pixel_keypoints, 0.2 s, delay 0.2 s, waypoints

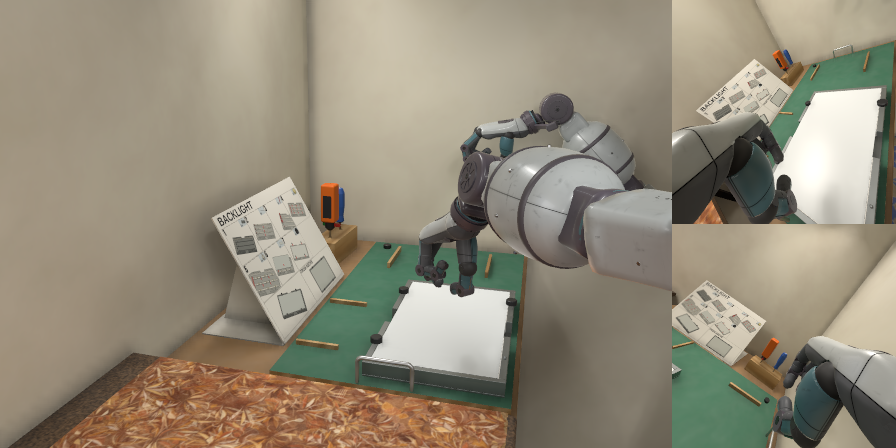R 382 -149 1665, -36 87 34, -91 -41 10, 6, tips 24 39 133, 26 77 136, 9 54 93. L 194 120 1099, 1 96 28, 54 23 -81, 13, tips 25 -35 133, 26 -81 135, 9 -55 93. Base. Camera 599, -1 -96 -28

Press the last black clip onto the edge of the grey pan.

R659356500644420500635414500t500500500i500499500m500500500 L596505457601610457585600460t500499500i500500500m500500500 B500500500
